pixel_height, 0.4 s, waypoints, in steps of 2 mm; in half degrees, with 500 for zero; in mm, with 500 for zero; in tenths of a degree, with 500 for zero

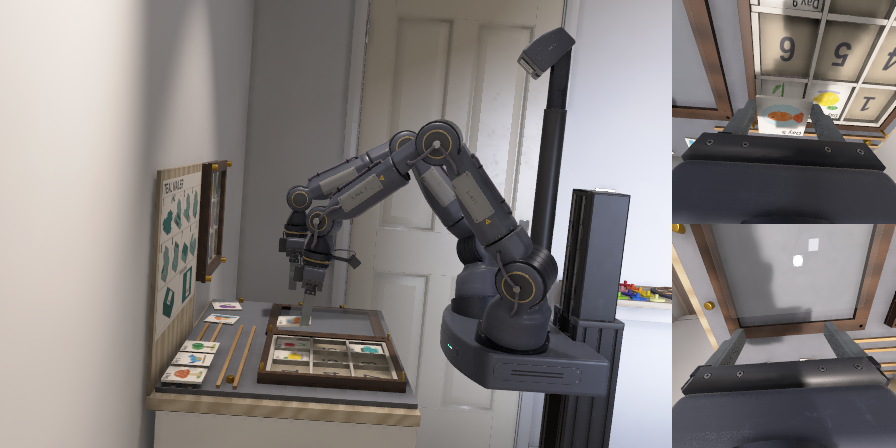R -86 374 1832, 0 100 0, 3 0 -100, 110. L -39 395 1550, -12 99 -1, 3 0 -100, 76. Base. Camera 1332, 1 11 99, 100 -8 0

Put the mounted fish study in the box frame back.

R292280479 L335326467500500493496 B500500500
